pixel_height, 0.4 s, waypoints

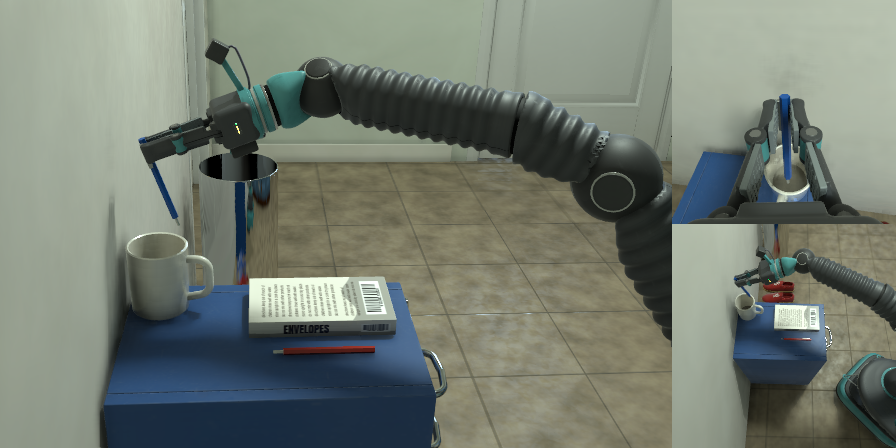R -223 368 982, -92 31 -22, -23 0 97, 11. Camera 610, 1 43 90, 100 -3 0

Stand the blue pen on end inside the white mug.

R147146243497502510496
